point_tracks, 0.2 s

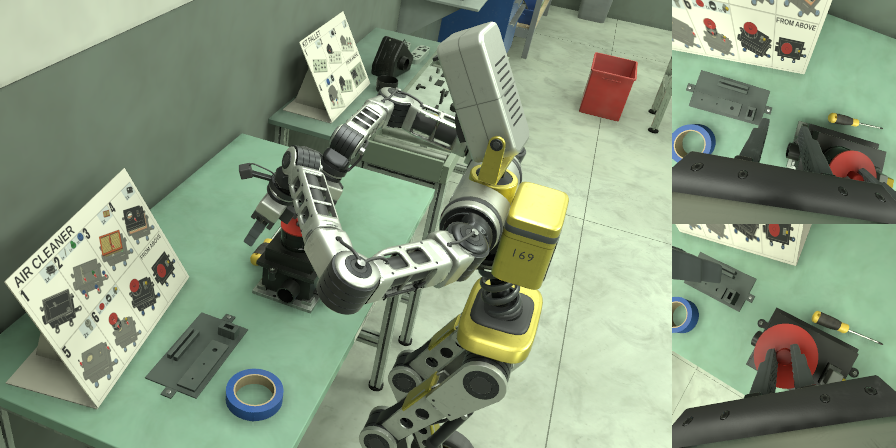R -78 -12 1582, -49 79 38, -32 -56 76, 20. L -168 19 1465, -49 64 59, 30 -51 81, 41. Base. Camera 1075, 11 -82 -56
0: (326.0, 174.1, 1.537)
1: (302.7, 222.5, 1.567)
2: (297.8, 212.7, 1.597)
10: (279.8, 193.5, 1.395)
11: (259.8, 224.6, 1.490)
12: (248.4, 239.8, 1.441)
base: (0.000, 0.000, 0.000)

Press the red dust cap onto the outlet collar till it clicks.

0: (326.5, 174.2, 1.536)
1: (304.2, 224.6, 1.560)
2: (297.2, 210.8, 1.603)
10: (279.9, 193.5, 1.395)
11: (259.9, 224.6, 1.490)
12: (248.5, 239.8, 1.441)
